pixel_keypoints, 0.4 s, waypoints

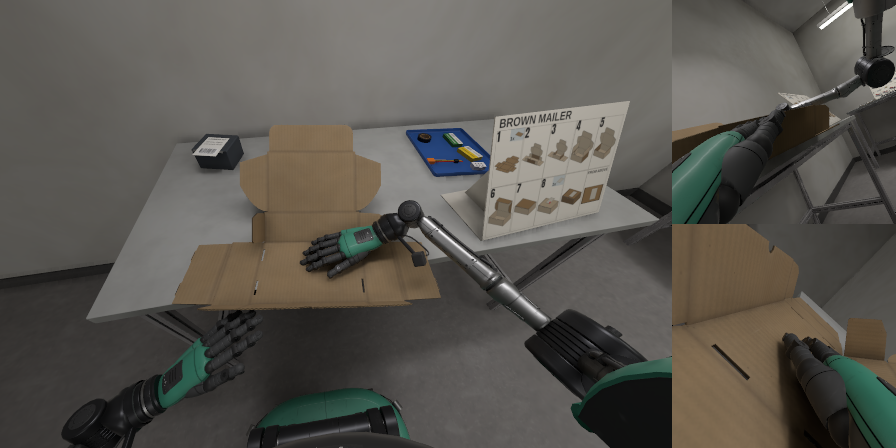R 16 116 585, -32 66 67, -92 -4 -39, 30, tips 56 104 74, 28 144 96, 7 154 101, -18 145 97, -40 123 85. L -168 269 433, 74 19 65, -46 85 27, 29, tips 55 -104 74, 27 -141 100, 4 -154 102, -17 -145 97, -40 -122 85. Base. Head -8 40. Camera 1271, 2 -66 -75

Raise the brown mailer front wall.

R520528521513569516500570530t499500500i496492508m500471523r500498503l500499500 L276727412357719448369698457t500500500i500498497r500499499l500500500 B500500500
